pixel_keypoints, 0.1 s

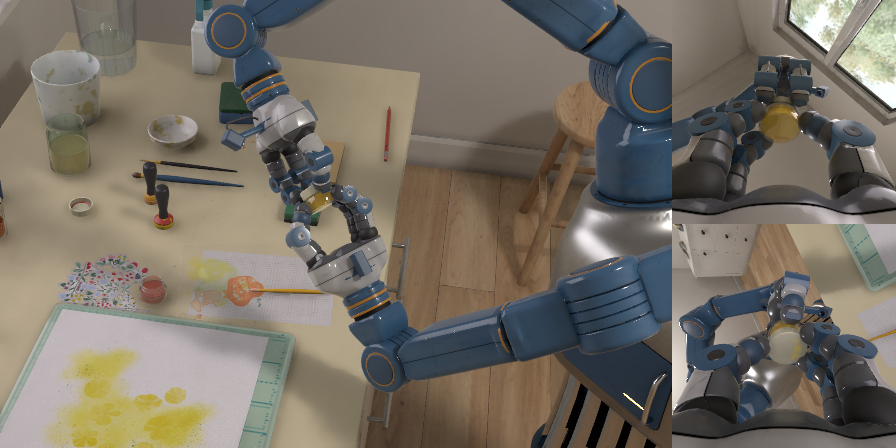R -33 -55 1461, 45 89 -1, -44 23 87, 25, tips 0 -24 115, 16 23 117, -18 24 116. L -19 -19 1463, -45 -89 2, -83 41 -38, 27, tips 0 25 115, 14 -27 117, -22 -23 117. Camera 1142, 5 -78 -63

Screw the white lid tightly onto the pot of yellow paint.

R434314501479431505470441496t501517491i490485492m504484492 L526599500469488499500465500t500502500i500500500m501499500
